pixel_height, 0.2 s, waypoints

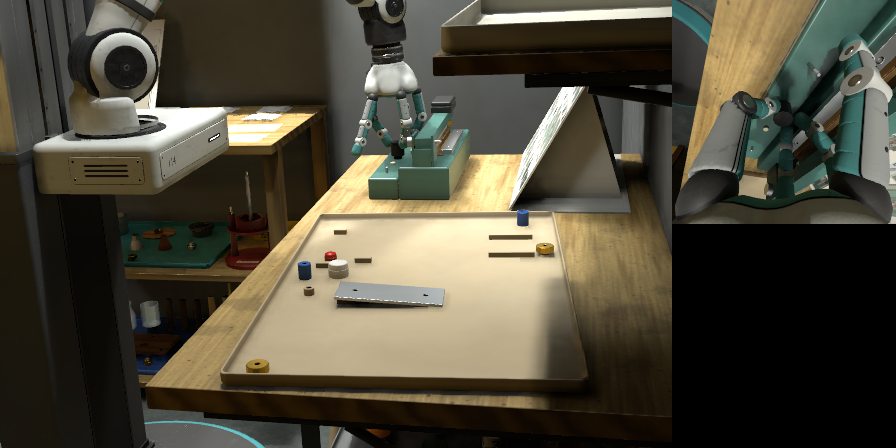R 96 362 1755, 7 100 -2, 81 -7 -59, 25, tips 0 -20 146, 90 -29 145, 15 13 146, -9 19 146, -93 -30 144. Base. Camera 438, -2 29 96, 100 6 0

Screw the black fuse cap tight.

R396139076500499500507t500496499i504499498m501504499r498502499l495499497 B500500500
